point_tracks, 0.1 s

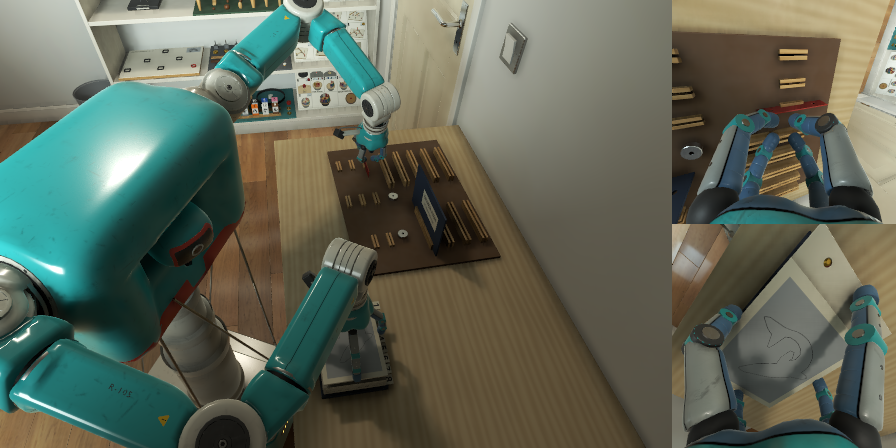R 24 208 795, 1 68 73, 99 -12 9, 111, tips 0 -64 123, 87 0 116, 0 61 124, -85 0 117. L 86 -190 1137, -6 39 92, -81 -56 18, 20, tips 0 16 123, 17 0 123, 0 -17 123, -16 0 123. Base. Camera 1549, 0 -67 -74
0: (348.1, 297.8, 0.708)
1: (313.0, 338.2, 0.789)
2: (381.7, 328.1, 0.801)
3: (0.000, -0.064, 0.123)
4: (0.087, 0.000, 0.116)
5: (0.000, 0.061, 0.124)
6: (-0.085, 0.000, 0.117)
10: (373.4, 126.1, 1.027)
11: (361.0, 148.9, 1.141)
12: (373.0, 156.7, 1.134)
13: (0.000, 0.016, 0.123)
14: (0.017, 0.000, 0.123)
15: (0.000, -0.017, 0.123)
16: (-0.016, 0.000, 0.123)
base: (0.000, 0.000, 0.000)

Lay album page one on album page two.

0: (347.6, 298.1, 0.710)
1: (316.5, 337.7, 0.792)
2: (377.4, 328.8, 0.803)
3: (0.000, -0.060, 0.124)
5: (0.000, 0.055, 0.125)
10: (373.4, 126.1, 1.027)
11: (360.9, 148.9, 1.141)
12: (373.0, 156.7, 1.134)
16: (-0.017, 0.000, 0.123)
